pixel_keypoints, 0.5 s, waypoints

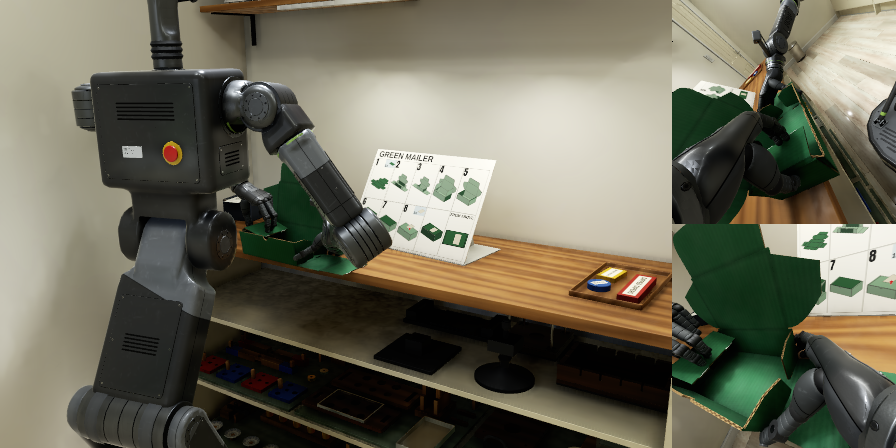R -69 75 1799, -65 48 60, 57 -22 79, 96, tips 13 -25 115, 20 124 112, 4 116 120, -12 114 117, -28 111 97. L -218 11 1880, 21 95 22, -80 4 59, 53, tips 13 -9 124, 23 -77 125, 7 -77 125, -10 -42 60, -22 -41 54. Base. Camera 1367, -3 -97 -25

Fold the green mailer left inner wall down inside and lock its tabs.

R501508500461547500487531500t500496497i500504497m500504498r500504498l500504497 L414444505416504504431503505t502492500i500500500m500499501r499499498l500499498 B500501500
